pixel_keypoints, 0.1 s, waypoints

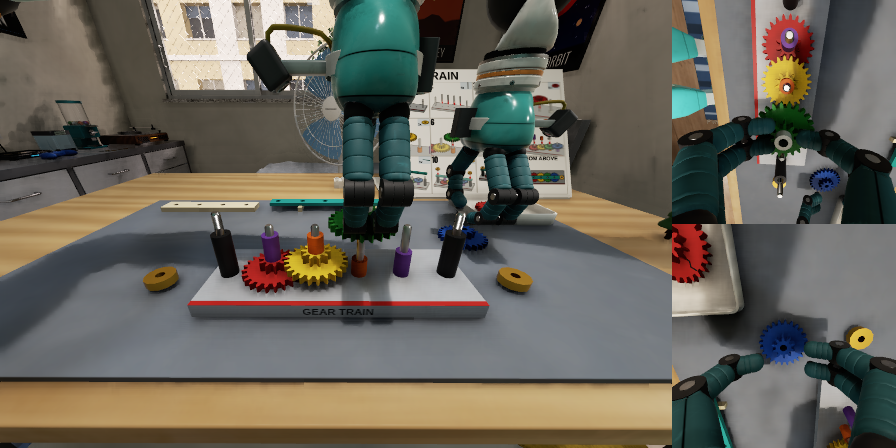R 183 -12 309, 0 90 43, 0 43 -90, 39, tips 0 -29 130, 12 27 130, -12 28 130. L 25 -4 207, 0 90 43, 0 -43 90, 19, tips 0 20 129, 12 -16 130, -12 -16 130. Base. Head 0 26. Camera 169, 0 -90 -44

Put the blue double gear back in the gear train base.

R653362520617485522640515513t500500500i500500500m500499500 L535265506525488475527506539t500498499i500502499m500502499 B500500500 E501500
